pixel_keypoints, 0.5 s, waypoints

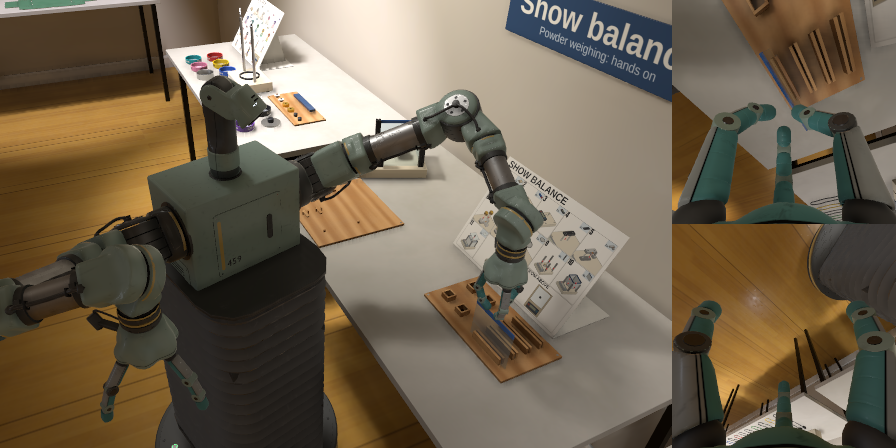R -287 261 932, -2 82 58, 77 -35 53, 142, tips 0 -82 147, 71 41 147, -71 41 147. L 355 185 1285, -2 82 57, 90 -23 36, 22, tips 0 19 147, 17 -10 146, -16 -10 146. Base. Camera 1029, 2 -82 -58

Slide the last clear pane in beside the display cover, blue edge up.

R309662500 L664593535662646534646655533t500500500i500500500m500500500 B500500500
